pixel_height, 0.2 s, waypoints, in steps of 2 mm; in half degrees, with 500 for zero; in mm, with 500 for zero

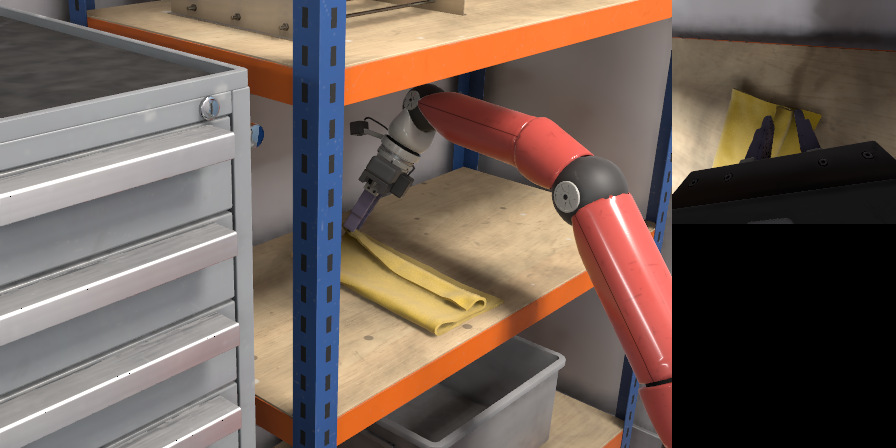R 43 606 1471, -50 86 -9, 28 26 92, 30. Camera 1173, 1 38 92, 100 -2 0

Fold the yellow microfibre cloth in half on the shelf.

R358213289500500500500
